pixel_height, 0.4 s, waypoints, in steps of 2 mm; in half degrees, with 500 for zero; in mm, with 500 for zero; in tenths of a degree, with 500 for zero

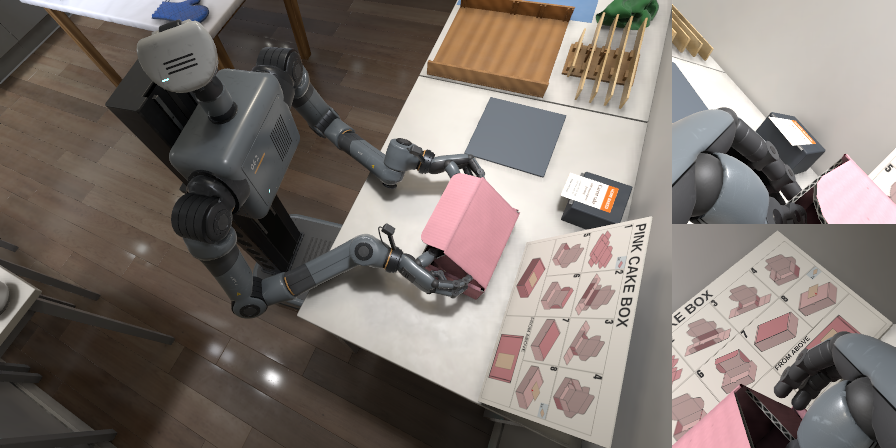R 145 853 288, 93 24 28, 29 0 -96, 56, tips 17 10 123, 27 83 125, 6 83 125, -13 40 66. L 225 854 496, 50 24 -83, -86 0 -51, 1, tips 19 -36 123, 24 -55 124, 6 -54 126, -14 -43 56. Base. Camera 1768, -15 89 44, 99 17 0

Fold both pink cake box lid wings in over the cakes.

R430275467499499501499t500500500i500500500m500500500r500500500 L477187456500501501499t503484495i499505498m500513493r500500500 B500500500
